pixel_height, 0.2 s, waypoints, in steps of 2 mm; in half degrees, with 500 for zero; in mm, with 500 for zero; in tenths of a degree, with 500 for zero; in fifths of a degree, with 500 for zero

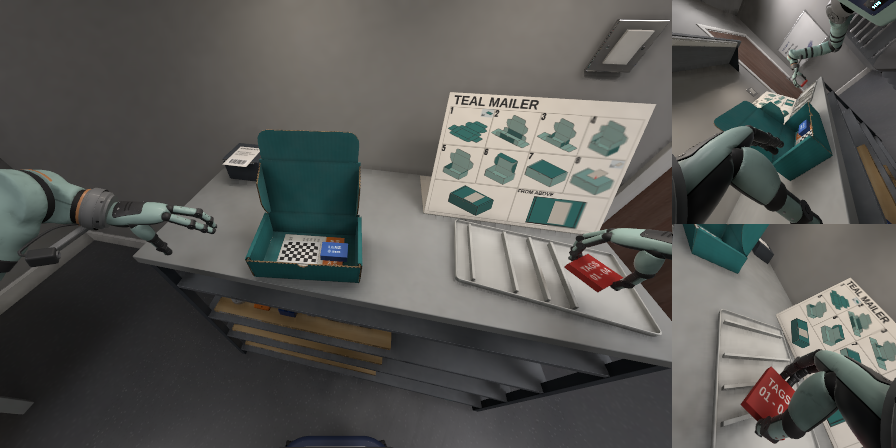R 462 340 222, 0 100 0, -38 0 93, 51, tips 13 6 105, 18 70 105, 3 70 105. L -280 324 276, 36 93 10, -89 38 -25, 81, tips 13 10 103, 18 -90 104, 3 -90 105. Base. Head 0 31. Camera 1268, 0 71 70, 100 0 0

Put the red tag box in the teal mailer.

R573261468500504501485t501514499i500490499m500494499 L187239472500500500500t500500500i500500500m500500500 B500500500 E499500
